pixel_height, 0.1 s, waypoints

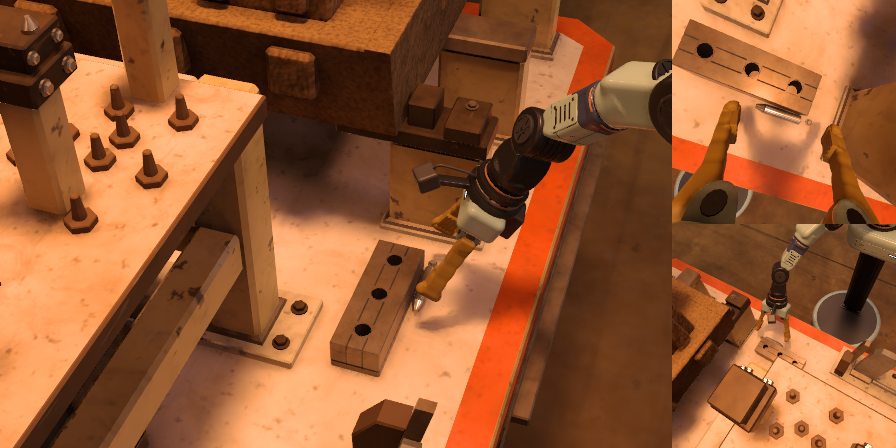R 100 869 883, -46 88 10, 23 0 97, 100. Camera 934, -2 68 74, 100 3 0

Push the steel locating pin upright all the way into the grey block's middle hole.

R437256064500500500493
